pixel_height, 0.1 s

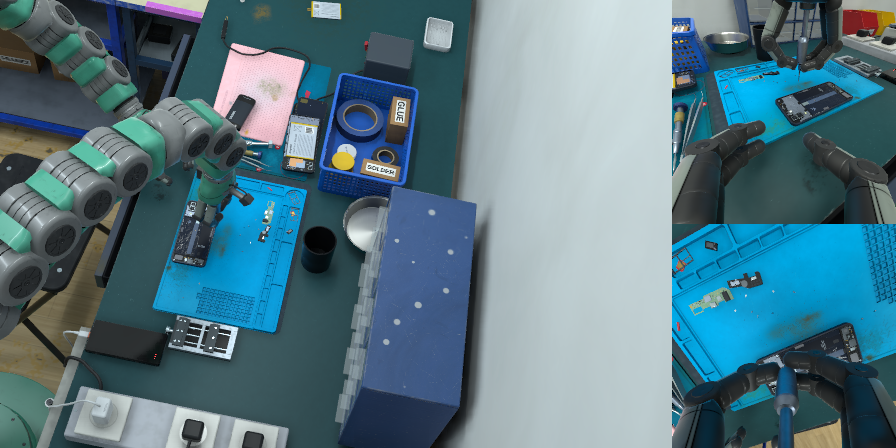R -63 1467 933, 0 100 -1, -50 -1 -87, 2, tips 0 -12 130, 12 8 130, -12 8 131. L -158 1479 1041, 66 52 -55, -64 0 -77, 40, tips 0 29 145, 12 -28 146, -12 -28 147. Camera 1531, 11 84 53, 99 -13 0

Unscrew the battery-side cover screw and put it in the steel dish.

R214208054500498500498t500503498i500498499m500497498 L176170051500500500501t500500500i500500500m500500500
